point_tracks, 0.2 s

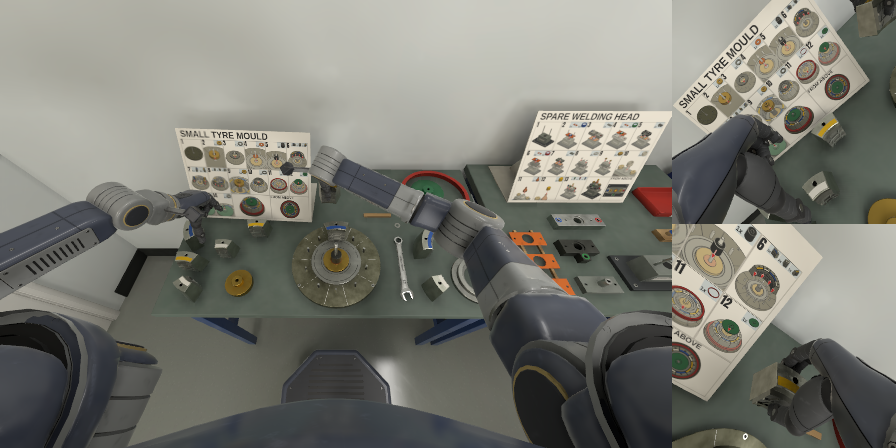R -22 -104 742, 1 55 83, 6 -83 55, 34, tips 15 23 124, 23 72 125, 6 72 125, -10 43 56, -22 42 51. L -340 -6 645, 0 56 83, -17 82 -55, 63, tips 15 8 124, 15 -97 126, 6 -43 74, -10 -40 66, -21 -39 59. Base. Head 0 56. Camera 704, 0 -56 -83
0: (326.2, 160.1, 0.642)
1: (327.1, 196.3, 0.727)
2: (328.5, 183.4, 0.757)
3: (0.015, 0.023, 0.124)
4: (0.023, 0.072, 0.125)
5: (0.006, 0.072, 0.125)
6: (-0.010, 0.043, 0.056)
7: (-0.022, 0.042, 0.051)
10: (187.8, 191.4, 0.546)
11: (203.3, 233.6, 0.622)
12: (217.4, 208.9, 0.668)
13: (0.015, 0.008, 0.124)
14: (0.015, -0.097, 0.126)
15: (0.006, -0.043, 0.074)
16: (-0.010, -0.040, 0.066)
17: (-0.021, -0.039, 0.059)
base: (0.000, 0.000, 0.000)
head: (0.002, 0.972)

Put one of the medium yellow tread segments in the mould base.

0: (320.8, 168.3, 0.623)
1: (324.2, 202.4, 0.713)
2: (322.1, 192.7, 0.734)
3: (0.020, 0.065, 0.105)
4: (0.021, 0.047, 0.117)
5: (0.005, 0.048, 0.116)
6: (-0.010, 0.044, 0.056)
7: (-0.021, 0.041, 0.052)
10: (187.7, 191.5, 0.545)
11: (203.2, 233.8, 0.622)
12: (217.4, 209.0, 0.668)
13: (0.014, 0.008, 0.124)
14: (0.015, -0.101, 0.125)
15: (0.006, -0.043, 0.073)
17: (-0.021, -0.039, 0.060)
